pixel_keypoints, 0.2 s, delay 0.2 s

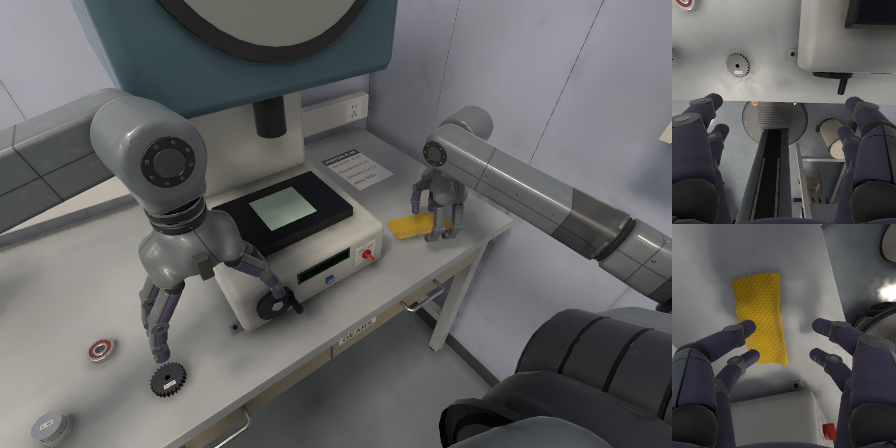R 238 -8 836, -3 64 77, 20 76 -62, 70, tips 22 -44 176, 22 45 176, -22 45 176, -22 -45 176. L -174 125 493, 0 74 67, 82 -39 43, 151, tips 22 88 176, 22 -88 176, -22 -88 176, -22 88 176. Camera 1416, 0 -74 -67

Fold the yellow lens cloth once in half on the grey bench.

R612400441591446446609486426t500500500i500500500m500499500r500501500 L360542500
